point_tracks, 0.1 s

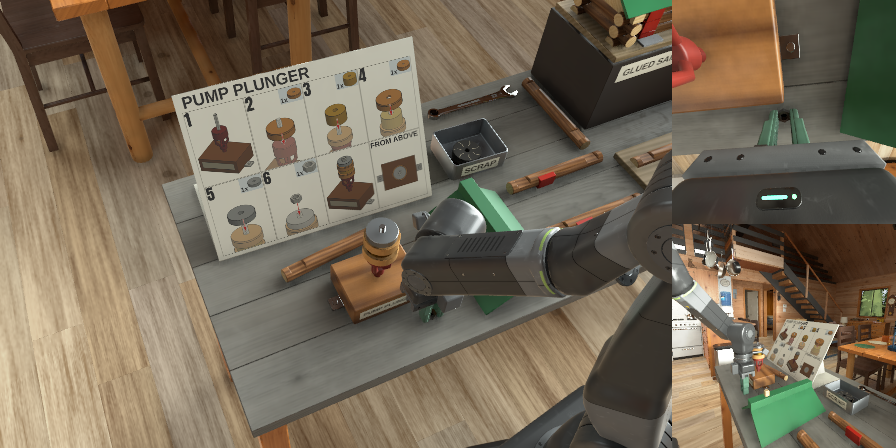R 159 146 1064, -1 60 80, 92 -31 24, 16. Base. Camera 952, 1 -60 -80
0: (440.6, 271.7, 0.968)
1: (421.0, 314.1, 1.059)
2: (440.2, 306.7, 1.068)
base: (0.000, 0.000, 0.000)

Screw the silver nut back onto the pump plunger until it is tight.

0: (441.1, 268.7, 0.963)
1: (425.6, 309.9, 1.057)
2: (436.4, 305.7, 1.062)
